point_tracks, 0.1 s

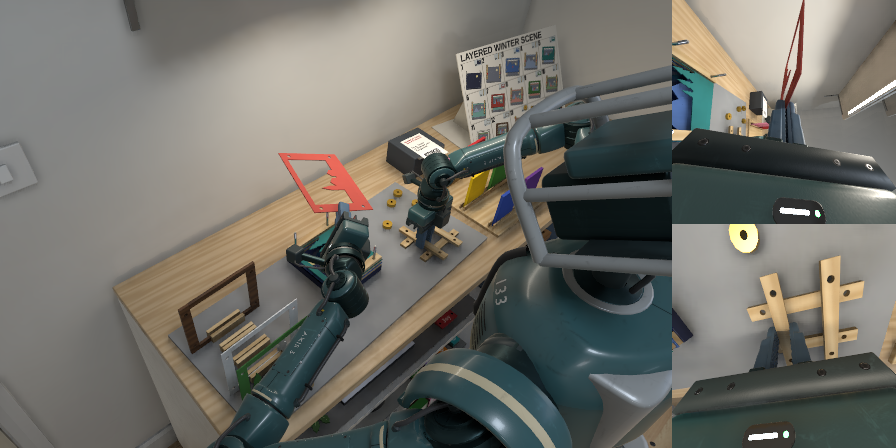R 210 39 1222, -3 73 68, 70 -47 53, 17. L 12 -25 962, -1 -65 76, 39 -70 -60, 1. Base. Camera 1694, 3 -72 -69
0: (430.6, 201.5, 1.140)
1: (418.0, 243.2, 1.212)
2: (427.3, 235.7, 1.232)
10: (342.9, 254.0, 0.871)
11: (343.7, 205.6, 0.956)
12: (339.4, 213.4, 0.968)
base: (0.000, 0.000, 0.000)

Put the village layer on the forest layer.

0: (430.7, 201.5, 1.140)
1: (420.2, 241.5, 1.217)
2: (425.3, 237.4, 1.227)
10: (350.9, 253.0, 0.877)
11: (348.1, 205.1, 0.962)
12: (344.3, 212.9, 0.974)
